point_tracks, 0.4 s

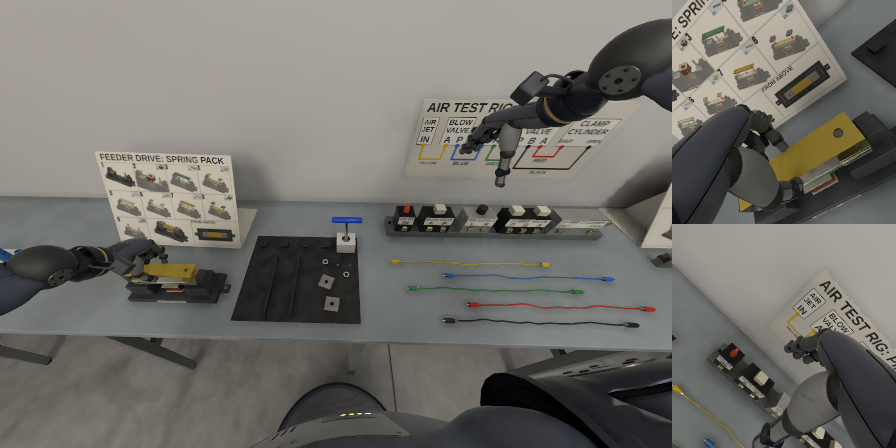R 301 -124 461, 0 67 75, -18 -73 65, 96, tips 15 -12 123, 21 106 124, 4 106 125, -13 107 122, -28 104 102. L -462 116 584, 0 64 77, -3 77 -64, 21, tips 15 -22 124, 15 -70 126, 6 -45 63, -10 -43 56, -22 -42 51. Base. Camera 620, 0 -66 -75
0: (516.1, 100.0, 0.372)
1: (499.5, 179.7, 0.424)
2: (465.2, 148.1, 0.499)
3: (0.015, -0.012, 0.123)
4: (0.021, 0.106, 0.124)
5: (0.004, 0.106, 0.125)
6: (-0.013, 0.107, 0.122)
7: (-0.028, 0.104, 0.102)
10: (124.5, 240.8, 0.492)
11: (153.5, 274.5, 0.571)
12: (161.8, 260.6, 0.597)
13: (0.015, -0.022, 0.124)
14: (0.015, -0.070, 0.126)
15: (0.006, -0.045, 0.063)
16: (-0.010, -0.043, 0.056)
17: (-0.022, -0.042, 0.051)
base: (0.000, 0.000, 0.000)

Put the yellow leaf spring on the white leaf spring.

0: (516.1, 100.0, 0.372)
1: (499.5, 179.8, 0.424)
2: (465.3, 148.1, 0.499)
10: (125.0, 241.7, 0.493)
11: (155.4, 272.6, 0.577)
12: (160.7, 263.8, 0.594)
13: (0.016, -0.034, 0.122)
14: (0.017, -0.059, 0.123)
